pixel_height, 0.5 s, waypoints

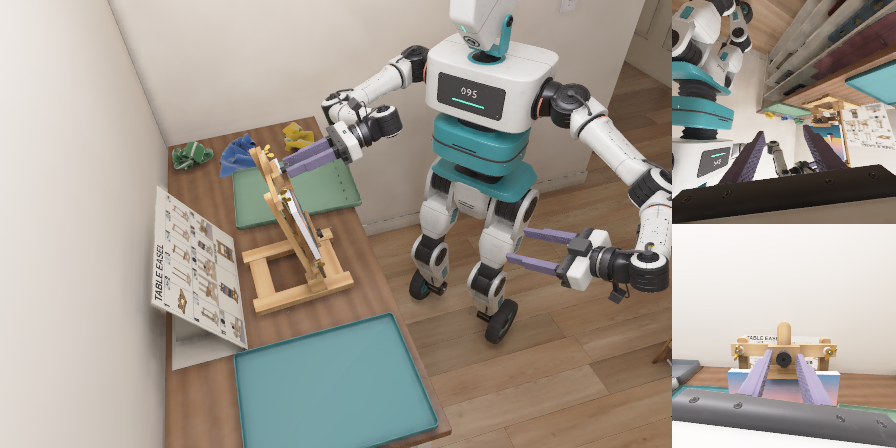R -167 671 915, -93 22 -30, -27 13 95, 43. L 353 806 738, -63 38 68, -65 22 -73, 70. Base. Camera 1042, -6 69 72, 100 9 0

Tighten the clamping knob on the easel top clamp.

R290166372610474534500 L520244236500499500500 B500500500
